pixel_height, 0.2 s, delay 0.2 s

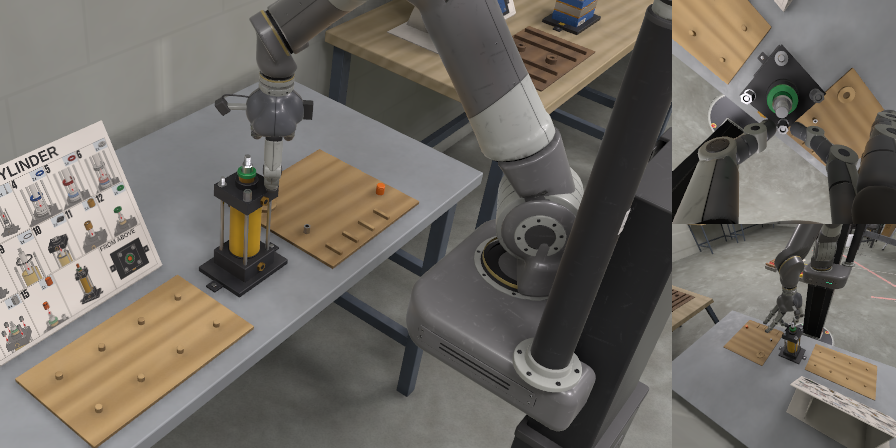R -33 882 1263, 0 100 0, -5 0 100, 18, tips 0 -23 176, 30 120 161, 0 19 178, -30 120 161. Base. Camera 1101, 6 62 79, 100 -10 0

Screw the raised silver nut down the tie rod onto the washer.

R270172219500412501489t500506500i500504496m500495500r500504496 B500500500
